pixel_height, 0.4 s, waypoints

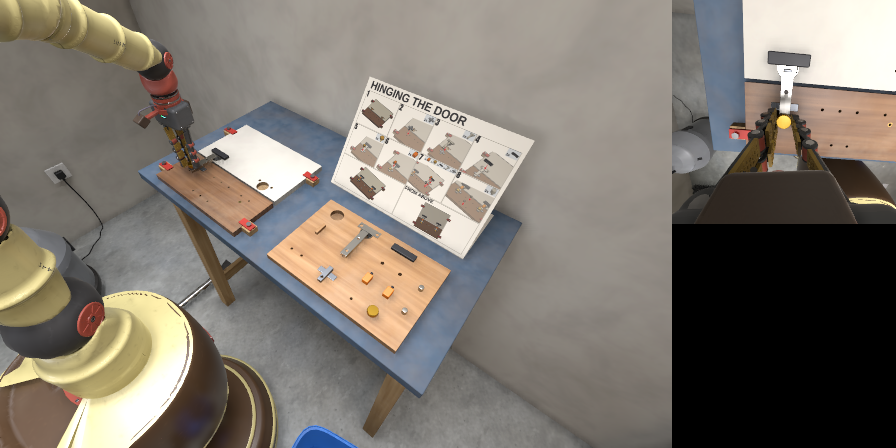R -399 601 753, 0 100 0, 85 0 -52, 22. Base. Camera 642, 2 76 65, 100 -2 0

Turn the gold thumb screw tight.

R190159041500606501478 B500500500
